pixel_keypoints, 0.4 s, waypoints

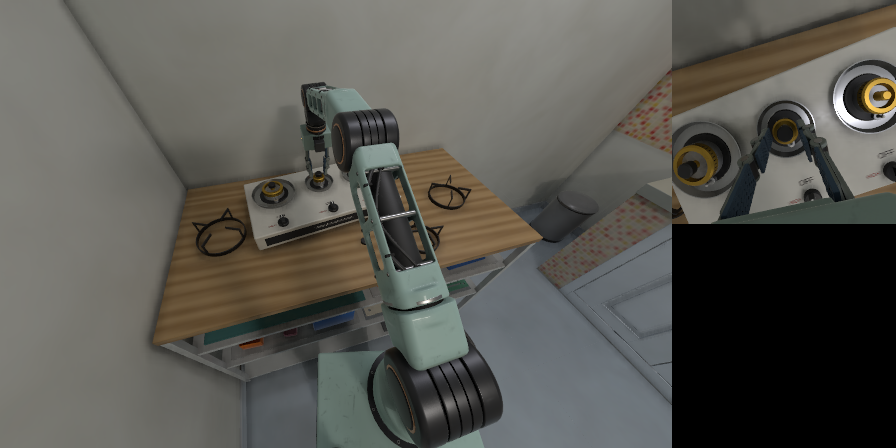R -70 -209 861, -4 52 86, 96 -21 17, 44. Camera 1513, 0 -66 -75

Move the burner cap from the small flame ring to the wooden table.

R480380501476420503487417499
